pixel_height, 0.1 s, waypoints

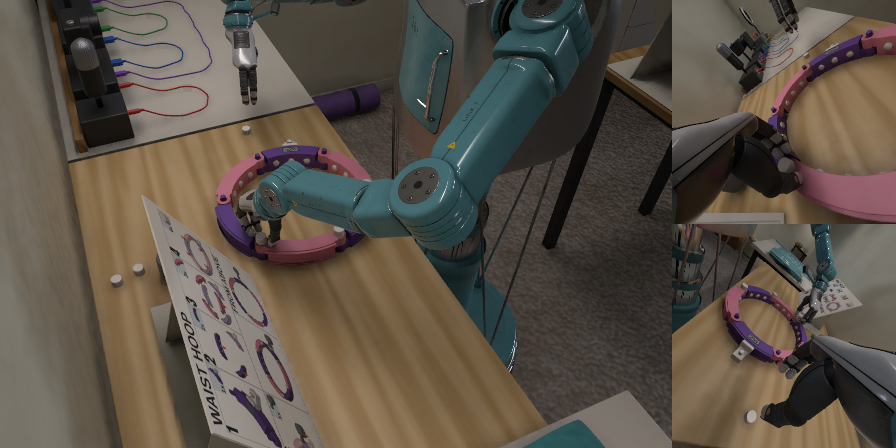R -192 770 1215, 0 100 1, 10 1 -100, 53, tips 15 13 125, 21 80 125, 4 81 126. L -135 842 824, 3 100 1, 71 -1 -70, 32, tips 15 -24 124, 21 -71 125, 5 -72 125. Base. Camera 897, 0 70 71, 100 0 0

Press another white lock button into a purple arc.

R250090127500500500499t500500500i500499500m499499500 L263234053500500501499t500500500i500501500m501497501 B500500500
